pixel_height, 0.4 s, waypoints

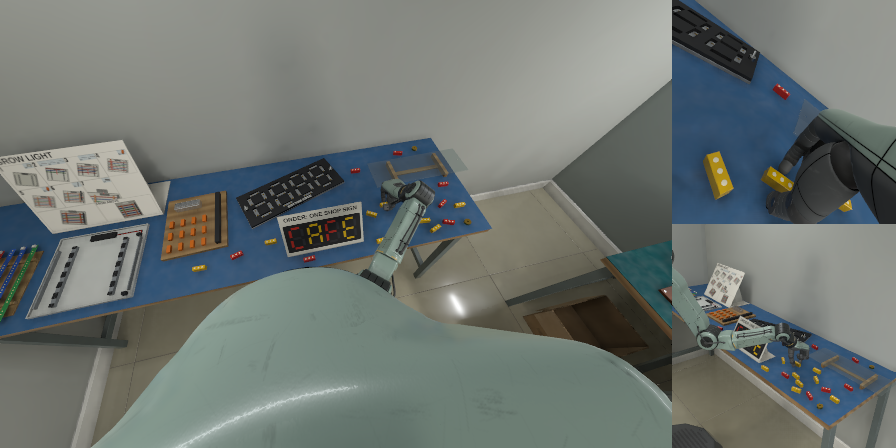R 213 778 569, -1 100 6, -23 -6 97, 14, tips 19 33 149, 20 80 150, 8 53 90, -13 49 79. Base. Camera 799, 0 86 51, 100 0 0

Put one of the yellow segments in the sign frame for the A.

R385202023500501500499t500499500i500501501m500500500r500500499
